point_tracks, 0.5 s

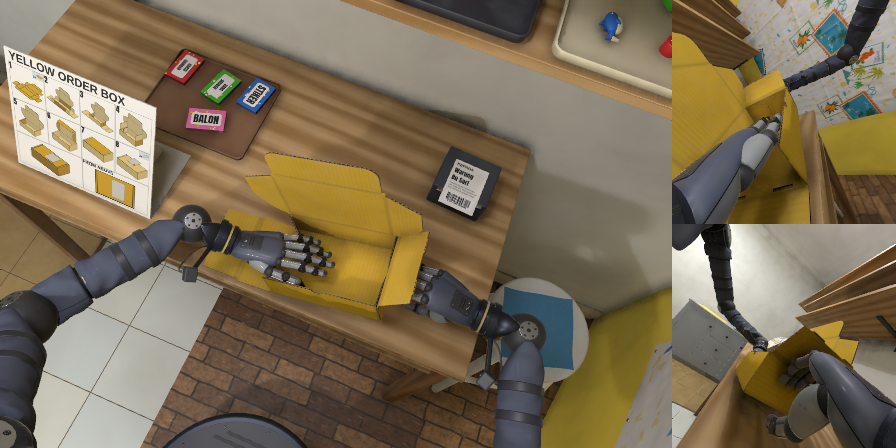R 122 136 955, -69 -2 72, -58 -59 -57, 47, tips 16 15 124, 20 74 124, 4 78 125, -13 83 122, -27 83 110. L -97 115 1037, 44 62 65, -88 16 44, 29, tips 54 -105 73, 27 -144 97, 4 -153 102, -18 -145 97, -42 -123 84. Base. Camera 1812, 8 -40 -91
0: (455.3, 304.7, 0.868)
1: (408.9, 304.8, 0.974)
2: (390.9, 286.6, 0.936)
3: (0.016, 0.015, 0.124)
4: (0.020, 0.074, 0.124)
5: (0.004, 0.078, 0.125)
6: (-0.013, 0.083, 0.122)
7: (-0.027, 0.083, 0.110)
10: (255.1, 244.7, 0.959)
11: (277.3, 280.9, 1.048)
12: (297.5, 278.2, 1.026)
13: (0.054, -0.105, 0.073)
14: (0.027, -0.144, 0.097)
15: (0.004, -0.153, 0.102)
16: (-0.018, -0.145, 0.097)
17: (-0.042, -0.123, 0.084)
base: (0.000, 0.000, 0.000)

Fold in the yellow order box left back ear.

0: (427.7, 287.6, 0.870)
1: (404.4, 303.3, 0.985)
2: (374.1, 285.1, 0.963)
3: (0.015, 0.014, 0.124)
4: (0.021, 0.084, 0.126)
5: (0.004, 0.084, 0.126)
6: (-0.013, 0.080, 0.122)
7: (-0.027, 0.082, 0.109)
10: (259.3, 248.3, 0.977)
11: (277.9, 286.0, 1.064)
12: (298.3, 283.4, 1.044)
13: (0.049, -0.105, 0.076)
17: (-0.042, -0.116, 0.091)
base: (0.000, 0.000, 0.001)
